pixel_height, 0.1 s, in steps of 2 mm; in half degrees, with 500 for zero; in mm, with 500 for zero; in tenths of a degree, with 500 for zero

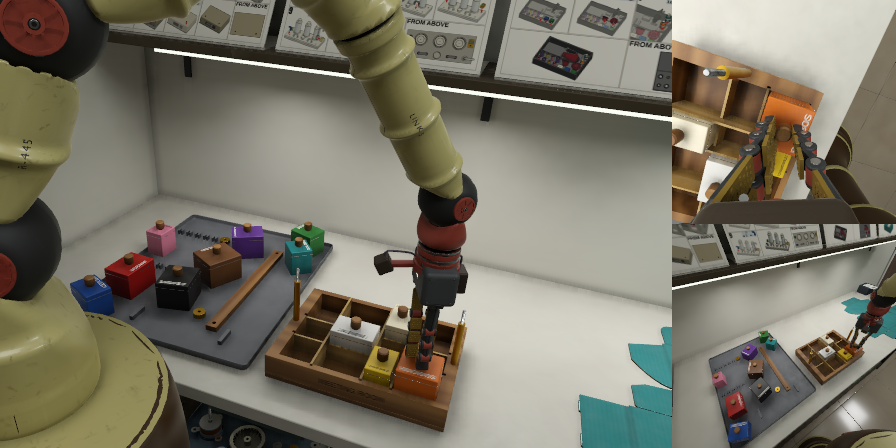R 175 570 685, 0 100 0, 2 0 -100, 19. Base. Camera 1545, 3 45 89, 100 -6 0

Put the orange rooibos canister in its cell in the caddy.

R420355485500500500481 B500500500
